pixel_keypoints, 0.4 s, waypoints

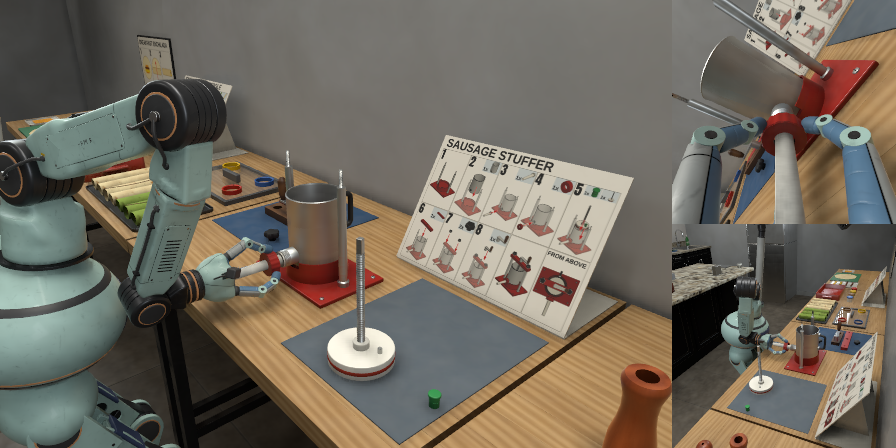R -141 82 1088, 78 -21 58, -2 93 36, 44, tips 0 -30 146, 27 15 146, -25 15 146. Base. Camera 566, -3 -92 -40

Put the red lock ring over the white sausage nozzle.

R381580504434540506435573501t500520492i476484487m524486488 B500500500
